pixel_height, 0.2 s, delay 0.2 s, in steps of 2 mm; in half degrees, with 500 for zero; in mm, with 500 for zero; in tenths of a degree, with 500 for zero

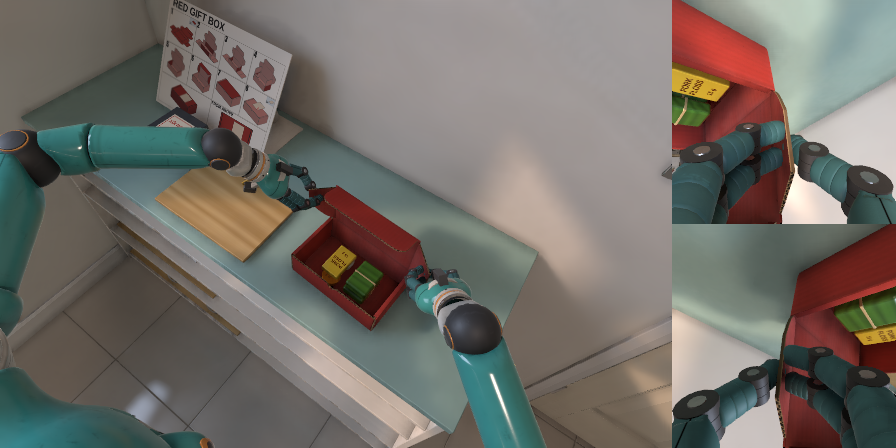R 217 673 350, 0 70 71, -96 20 -20, 0, tips 0 -8 145, 12 7 146, -12 6 146. L -4 672 533, 70 70 15, -1 -21 98, 0, tips 0 8 145, 12 -6 146, -12 -6 147. Base. Camera 1645, 5 82 56, 100 -7 0

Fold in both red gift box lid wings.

R409276483510553511500t500528481i500478487m500477487 L313207483491448488500t500470480i500522487m500525487 B500500500
